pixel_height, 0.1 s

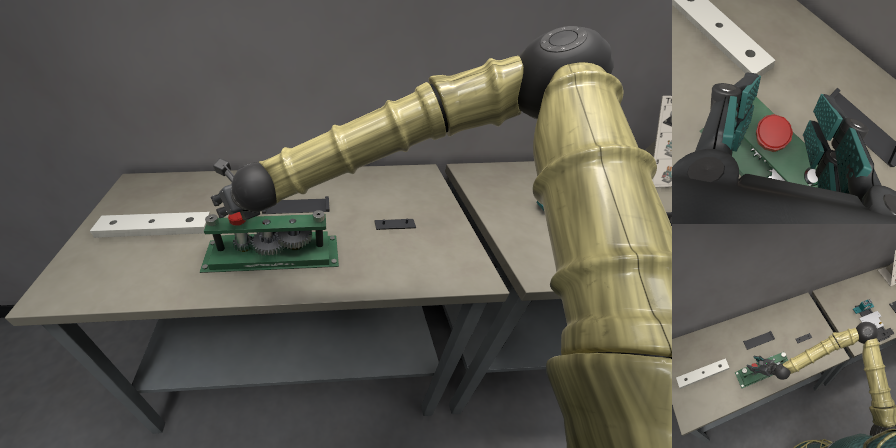R -246 470 636, -46 61 64, 82 1 58, 57. Base. Head -14 40. Camera 647, 0 65 76, 100 0 0

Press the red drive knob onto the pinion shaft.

R231189217500500500500 B500500500 E500500
